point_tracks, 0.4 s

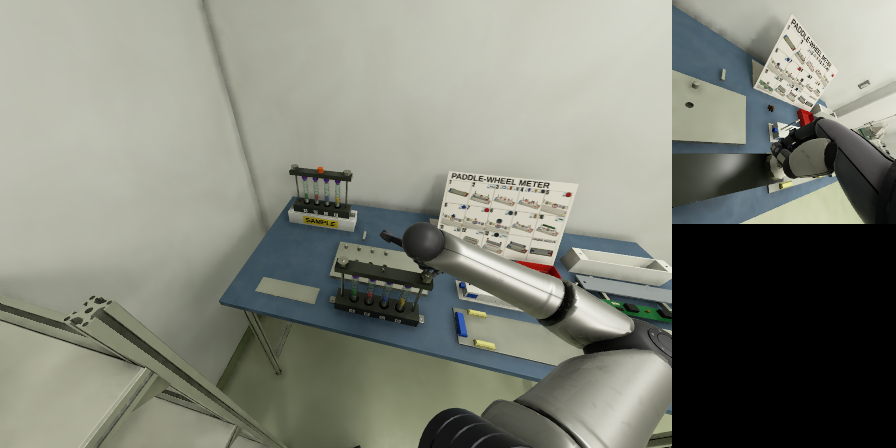R 227 123 559, 0 76 65, 83 -36 42, 0, tips 24 46 97, 18 49 105, 2 51 105, -8 36 47. Base. Head -24 40. Camera 1510, 0 -76 -64
0: (440.5, 237.8, 0.481)
1: (423.1, 274.0, 0.555)
2: (428.4, 270.3, 0.564)
3: (0.024, 0.046, 0.097)
4: (0.018, 0.049, 0.105)
5: (0.002, 0.051, 0.105)
6: (-0.008, 0.036, 0.047)
base: (0.000, 0.000, 0.000)
head: (-0.420, 0.696)

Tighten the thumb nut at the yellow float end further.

0: (440.1, 239.0, 0.478)
1: (422.3, 275.0, 0.552)
2: (428.6, 272.2, 0.558)
3: (0.017, 0.056, 0.092)
4: (0.017, 0.033, 0.098)
5: (0.004, 0.034, 0.097)
